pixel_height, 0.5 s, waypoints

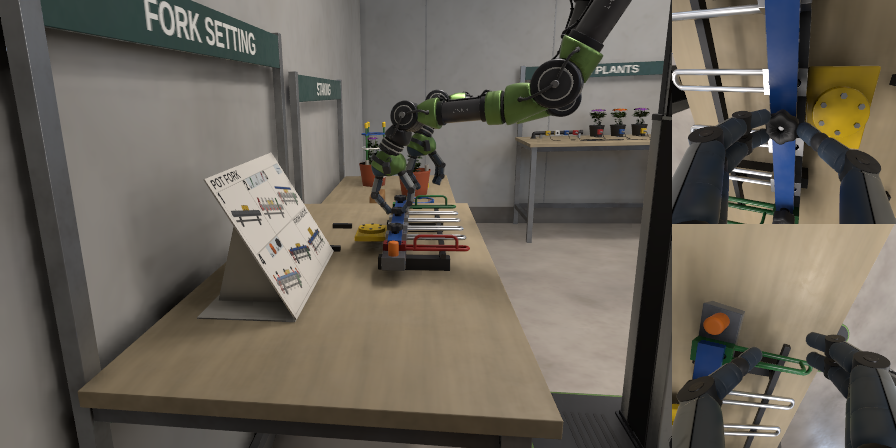R 271 265 1551, 17 98 5, 94 -17 28, 46, tips 0 -32 145, 12 31 147, -12 31 147. L 148 287 1304, 16 99 -5, -95 17 25, 27, tips 0 22 145, 12 -22 146, -12 -22 147. Base. Camera 396, -1 24 97, 100 4 0

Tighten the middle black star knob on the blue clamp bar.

R426181131500500500499t500500501i500500500m500499500 L396205114500427499515t500509500i500491500m500489499 B500500500
